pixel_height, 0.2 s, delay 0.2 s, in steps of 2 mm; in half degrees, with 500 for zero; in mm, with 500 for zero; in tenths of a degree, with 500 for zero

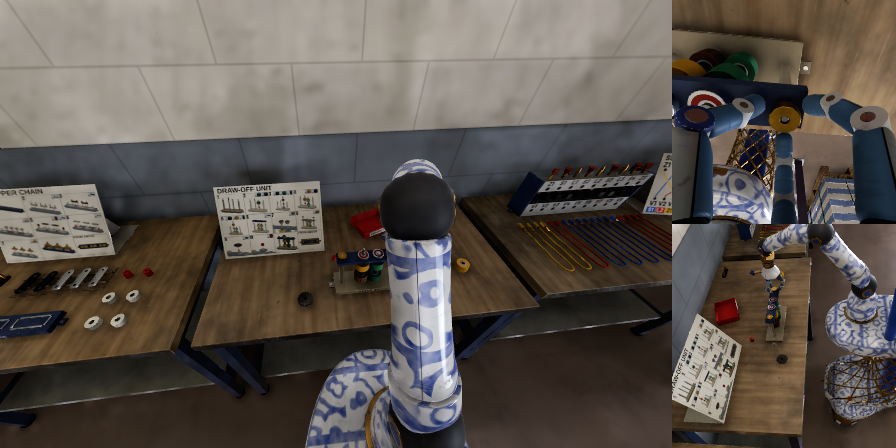R 215 581 499, -1 100 -1, 95 0 -32, 39, tips 0 -28 147, 24 14 146, -24 14 147. Base. Camera 1621, 0 68 73, 100 0 0

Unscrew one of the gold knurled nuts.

R398248520500599499499t500500500i500500500m500499499 B500500500
